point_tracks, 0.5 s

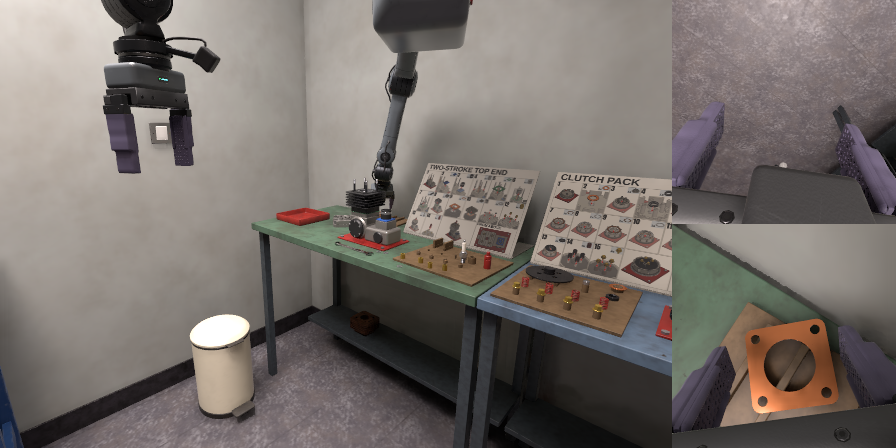R 205 -87 1671, 3 61 79, 100 2 -5, 85. L -253 -90 515, 1 97 25, 29 -25 92, 94. Base. Camera 403, -1 -97 -25
0: (381.2, 186.3, 1.577)
1: (367.9, 204.2, 1.674)
2: (390.6, 204.5, 1.669)
10: (145.7, 69.4, 0.485)
11: (184.8, 156.7, 0.568)
12: (124.5, 163.4, 0.462)
base: (0.000, 0.000, 0.000)

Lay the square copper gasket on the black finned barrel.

0: (381.0, 192.1, 1.579)
1: (368.5, 208.7, 1.679)
2: (389.6, 209.0, 1.675)
10: (145.7, 69.5, 0.485)
11: (184.8, 156.7, 0.568)
12: (124.6, 163.5, 0.463)
